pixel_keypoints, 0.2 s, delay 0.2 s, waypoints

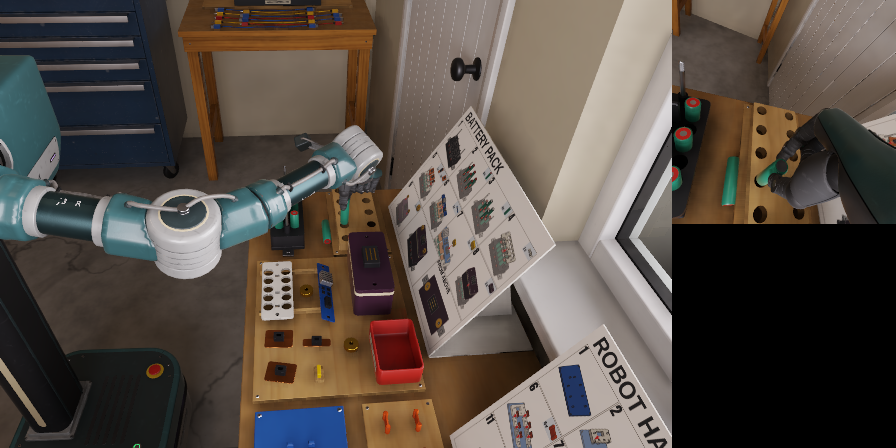R 21 -50 1081, -16 72 68, 31 -61 72, 5, tips 15 33 124, 16 61 125, 7 44 64, -10 41 57, -21 41 52. Camera 758, 2 -76 -65

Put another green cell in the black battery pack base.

R518365470506441474509434470t501510497i501492498m500500499r499502499l500500500
